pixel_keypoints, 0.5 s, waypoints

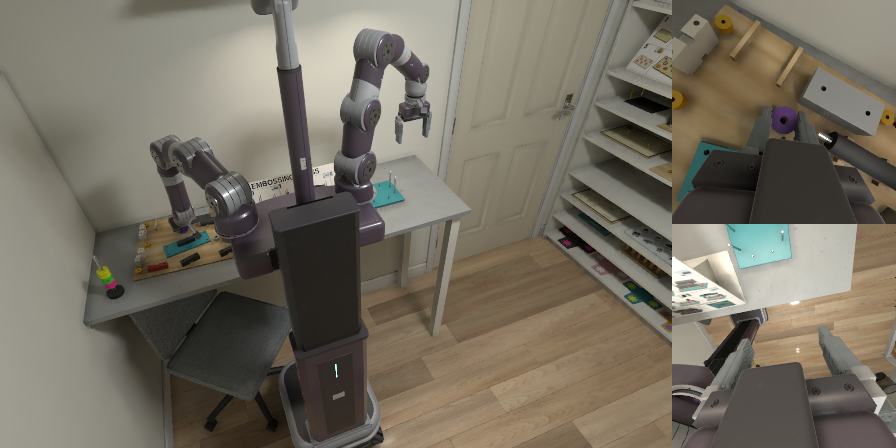R 269 -310 1437, 5 76 65, 94 -26 22, 94. L -633 13 1679, -35 27 90, 79 -43 44, 34. Base. Camera 1094, -5 -76 -65

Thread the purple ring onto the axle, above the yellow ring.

R577320500560373500589363500 L344482486349491485339497488 B500500500
